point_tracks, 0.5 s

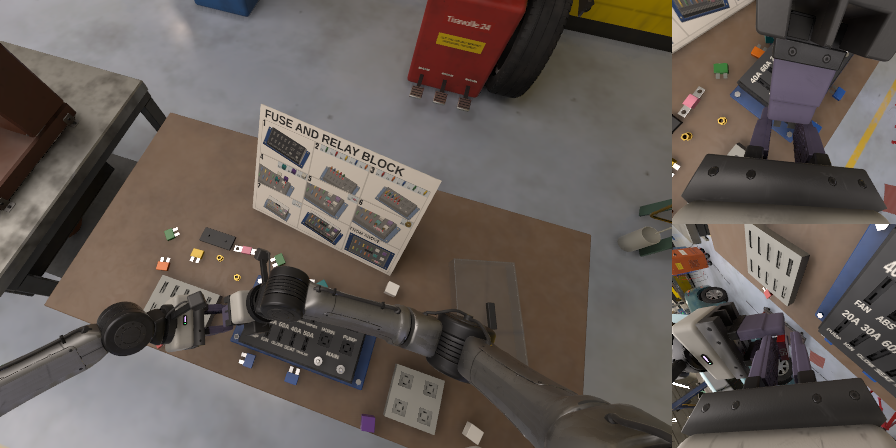R -205 185 643, -69 38 61, 69 12 71, 19. L -234 196 657, 69 13 71, 19 91 -36, 28. Base. Head -11 69. Camera 1660, 0 -36 -93
0: (267.0, 300.6, 0.570)
1: (224.5, 315.3, 0.629)
2: (242.1, 313.8, 0.657)
10: (158.7, 323.5, 0.572)
11: (222.6, 330.1, 0.649)
12: (221.1, 306.4, 0.666)
base: (0.000, 0.000, 0.000)
head: (-0.197, 1.199)

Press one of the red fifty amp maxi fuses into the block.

0: (267.0, 300.5, 0.570)
1: (228.9, 314.8, 0.636)
2: (237.9, 314.0, 0.650)
10: (158.6, 323.5, 0.572)
11: (222.1, 323.1, 0.654)
12: (221.5, 313.2, 0.661)
head: (-0.198, 1.199)
